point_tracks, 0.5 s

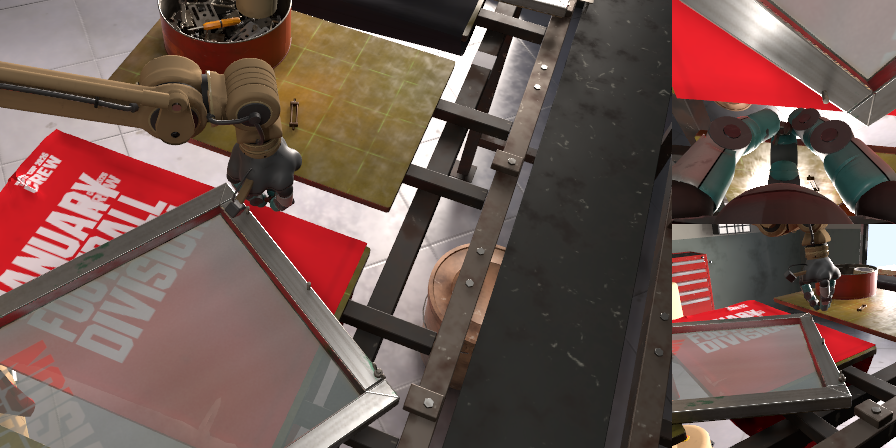R -101 -45 1151, 4 57 82, -64 -61 46, 8, tips 0 -15 120, 13 7 121, -11 6 121. Camera 1001, 6 -58 -81
0: (259.6, 142.9, 1.052)
1: (274.8, 199.3, 1.144)
2: (263.9, 188.5, 1.157)
3: (0.000, -0.015, 0.120)
4: (0.013, 0.007, 0.121)
5: (-0.011, 0.006, 0.121)

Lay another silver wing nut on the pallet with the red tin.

0: (231.9, 84.1, 1.113)
1: (242.7, 141.5, 1.206)
2: (237.8, 133.2, 1.217)
3: (0.000, -0.004, 0.113)
4: (0.008, 0.000, 0.117)
5: (-0.008, -0.001, 0.117)
